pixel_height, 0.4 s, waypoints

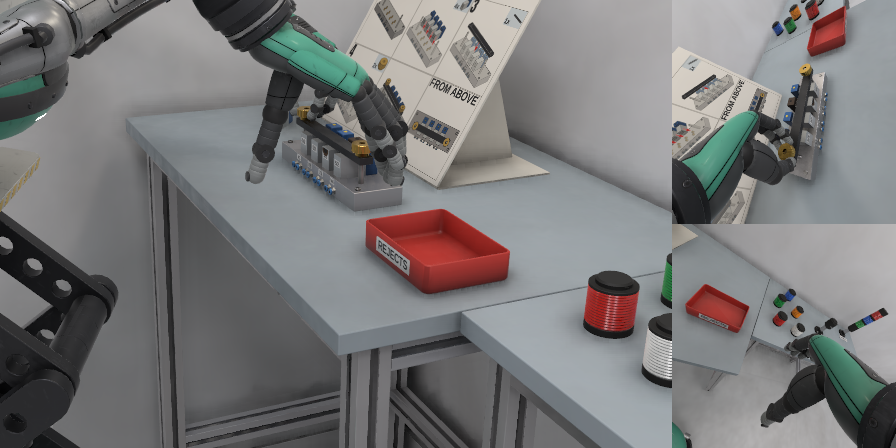R -5 279 850, 0 100 0, 98 0 18, 96, tips 15 -12 123, 21 106 124, 4 106 125, -13 107 122, -28 104 102. L -36 384 1445, 0 100 0, -89 0 46, 18, tips 16 -31 124, 25 -63 125, 4 -64 125, -10 -43 56, -22 -42 50. Camera 466, 1 36 93, 100 -2 0

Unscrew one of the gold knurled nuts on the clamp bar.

R322167187 L305107083500448500485t502464483i496519492m501519491r500501500l501500500
